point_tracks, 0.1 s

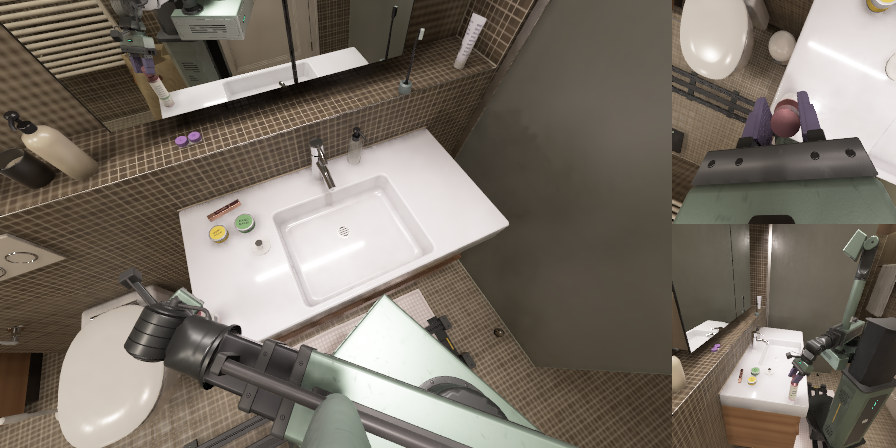R -333 185 524, -43 16 89, 55 -74 40, 33. Base. Camera 1504, 0 -47 -88
0: (167.7, 321.5, 0.417)
1: (167.5, 321.6, 0.513)
2: (187.4, 299.8, 0.534)
base: (0.000, 0.000, 0.000)

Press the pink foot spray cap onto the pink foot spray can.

0: (171.2, 322.2, 0.426)
1: (176.5, 315.3, 0.528)
2: (183.9, 307.1, 0.536)
